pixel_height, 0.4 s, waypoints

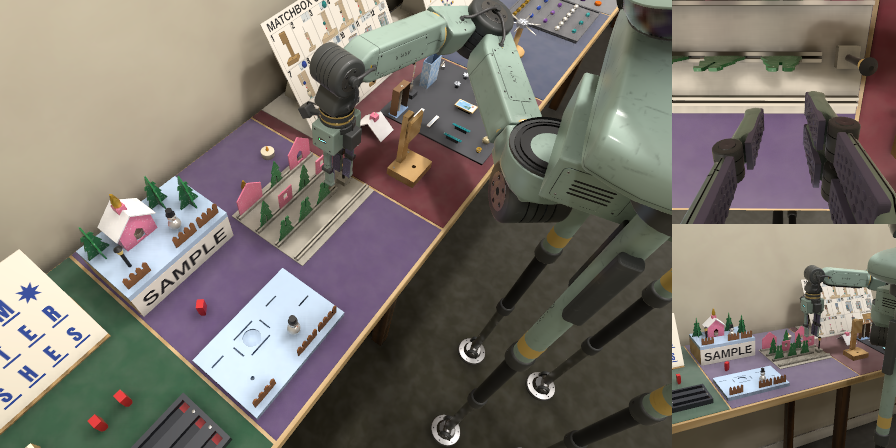R 3 704 630, 0 100 -1, 62 1 79, 30. Base. Camera 827, 0 82 58, 100 0 0

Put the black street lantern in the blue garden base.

R344149112501500500500 B500500500
